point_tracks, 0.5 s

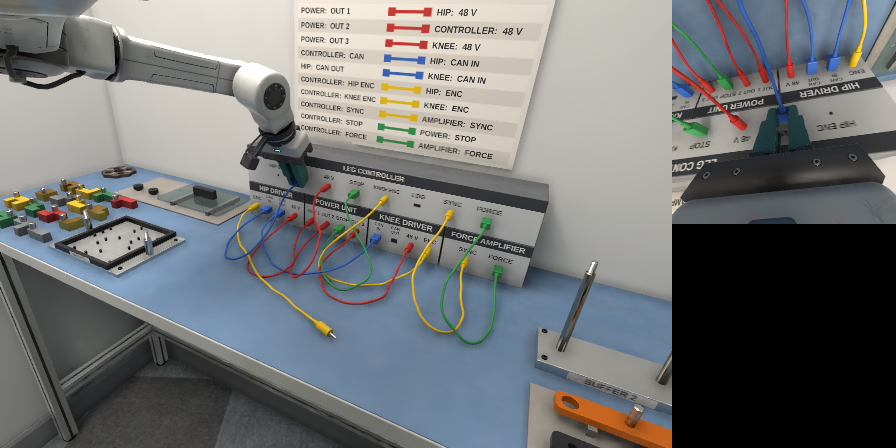R -84 -99 829, 19 59 79, -89 -23 39, 16. Base. Camera 407, 4 -90 -44
0: (280.0, 135.6, 0.734)
1: (303.8, 179.2, 0.822)
2: (290.0, 176.3, 0.835)
base: (0.000, 0.000, 0.000)

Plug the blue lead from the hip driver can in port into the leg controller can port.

0: (280.1, 135.3, 0.734)
1: (306.9, 179.5, 0.819)
2: (287.2, 175.4, 0.838)
